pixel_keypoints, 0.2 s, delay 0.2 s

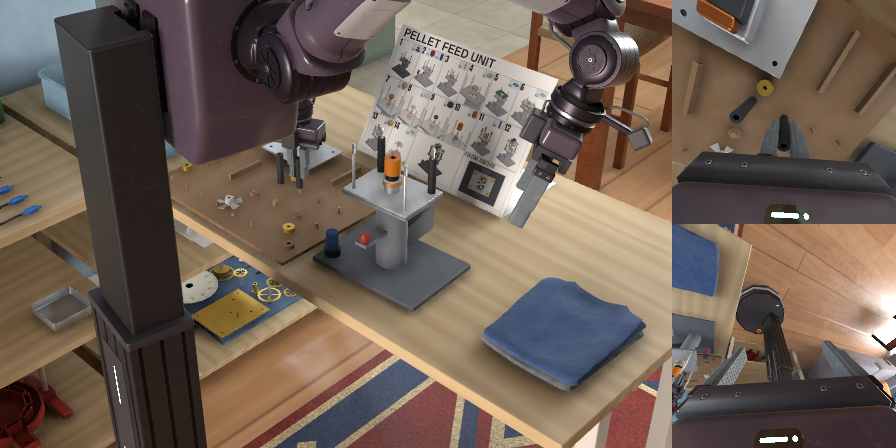R 243 -33 1324, -39 80 46, -25 39 -89, 110. L -78 -112 2156, 2 83 55, 92 20 -34, 13. Base. Camera 1914, -1 -83 -55

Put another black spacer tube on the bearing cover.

R730345500 L468303468476384468464379469 B500500500
